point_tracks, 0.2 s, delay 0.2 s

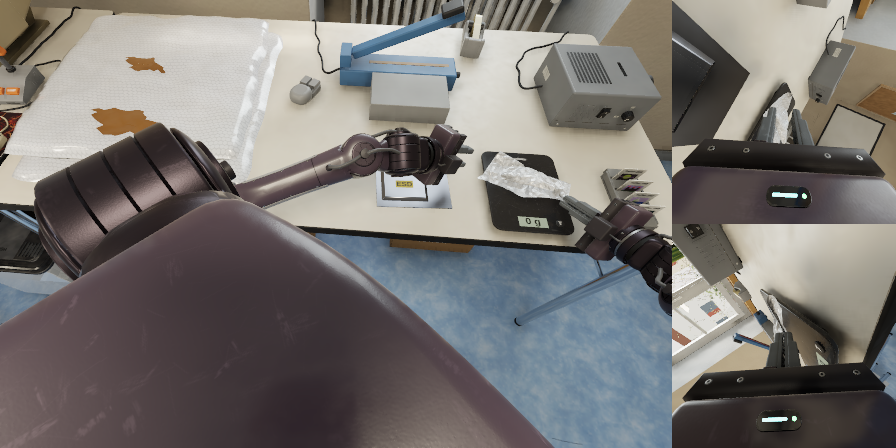R 487 -44 673, -27 -58 77, -28 81 51, 2. L 275 -146 698, 77 -12 62, 33 -77 -55, 22. Camera 1355, 0 -49 -87
0: (623.2, 237.4, 0.581)
1: (571.7, 197.6, 0.667)
2: (564.9, 206.3, 0.678)
10: (429.1, 154.6, 0.623)
11: (467.3, 146.8, 0.686)
12: (456.8, 163.8, 0.709)

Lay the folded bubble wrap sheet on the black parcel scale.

0: (622.9, 238.3, 0.582)
1: (574.0, 195.1, 0.664)
2: (562.2, 210.2, 0.683)
